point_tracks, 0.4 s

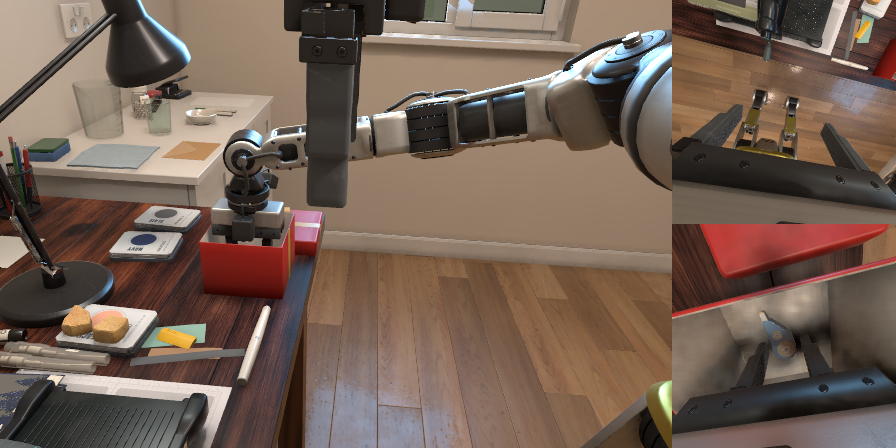R -147 77 846, -4 90 44, 100 7 -5, 45. L 0 -48 310, -4 90 44, 8 -44 90, 110. Camera 467, 4 -90 -44
0: (247.0, 204.3, 0.793)
1: (231.5, 266.5, 0.847)
2: (268.5, 269.1, 0.844)
10: (343.8, -72.7, 0.257)
11: (341.7, 121.8, 0.368)
12: (325.4, 186.0, 0.252)

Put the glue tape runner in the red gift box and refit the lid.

0: (246.5, 188.9, 0.783)
1: (230.9, 252.8, 0.838)
2: (268.3, 255.4, 0.835)
